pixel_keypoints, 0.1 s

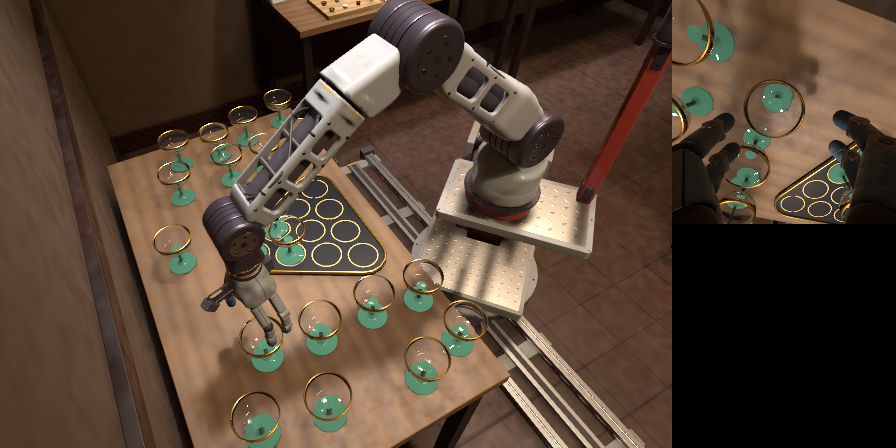R -150 174 894, 2 66 75, -72 -51 47, 105, tips 19 -60 147, 18 60 146, -18 60 146, -18 -60 146. Base. Camera 927, -2 -67 -75

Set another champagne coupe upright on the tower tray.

R413600502442681503404622502t500500500i500500500m500500500r500500500 B500500500
